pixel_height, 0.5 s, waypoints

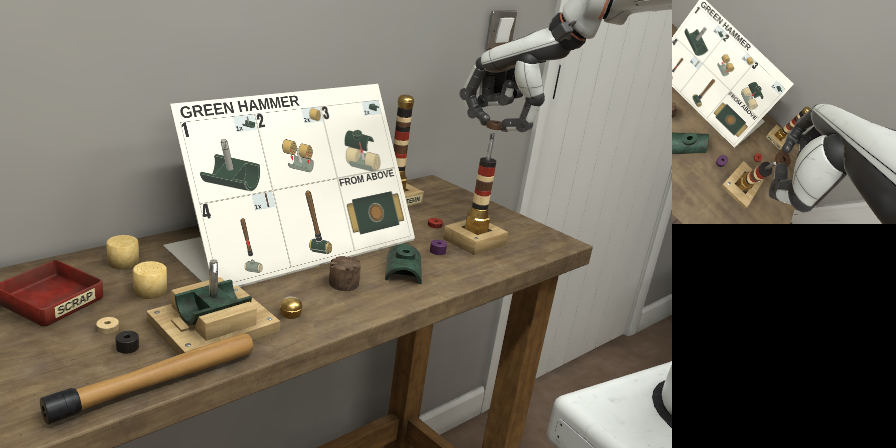R 309 337 1230, -4 100 3, -76 -5 65, 11, tips 25 42 154, 26 87 156, 9 63 91, -14 60 81, -31 59 74. Base. Camera 561, 3 41 91, 100 -7 0

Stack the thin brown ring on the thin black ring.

R491130218500500500489t500503499i501496498m500500500r500500500l501500500 B500500500
